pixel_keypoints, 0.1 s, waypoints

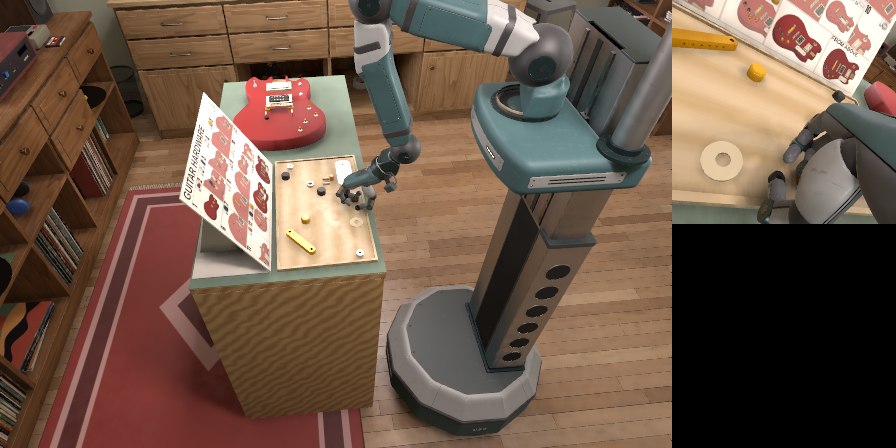R 55 -45 1238, -1 76 65, -93 -24 26, 12, tips 18 28 106, 17 66 108, 6 44 74. Base. Camera 1728, -2 -69 -72

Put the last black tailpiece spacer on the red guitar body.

R518421504519475504511472502t500499500i500500500m500500500 B500500500
